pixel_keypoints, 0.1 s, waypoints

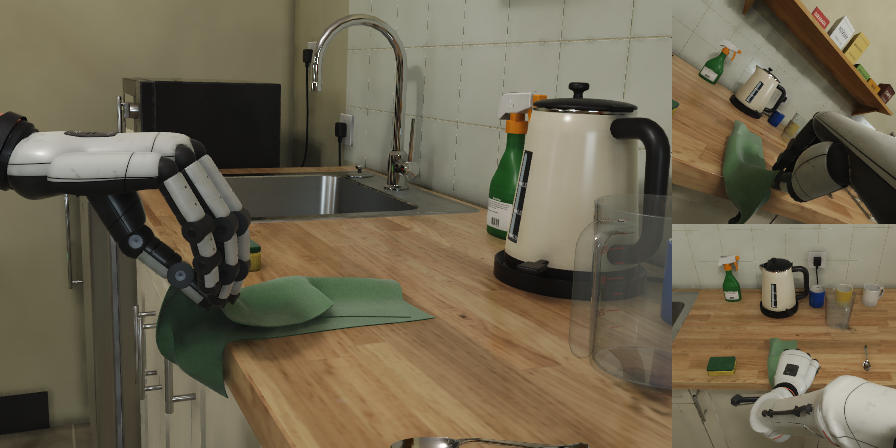R -111 51 661, 50 83 24, 86 -51 0, 0, tips 20 53 178, 29 73 179, 4 75 180, -18 70 173, -39 73 155. Camera 1156, 3 -98 -21

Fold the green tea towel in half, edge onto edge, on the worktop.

R277465499352631498370613497t506544480i499476490m502485493l500501500
